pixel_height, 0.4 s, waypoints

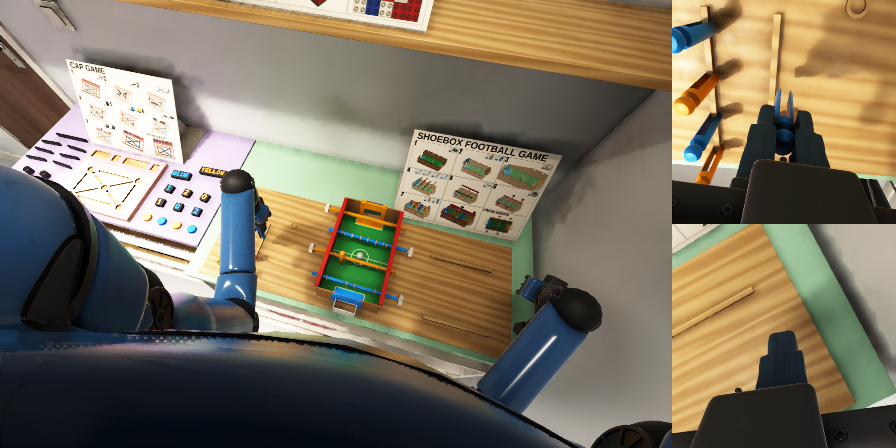R 479 727 212, 28 87 41, 83 -1 -56, 0. L -233 808 425, 0 100 1, 93 1 -36, 17. Base. Camera 923, 0 88 48, 100 0 0

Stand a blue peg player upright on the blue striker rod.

R530289196500500500501 L288222147499558500483 B500500500
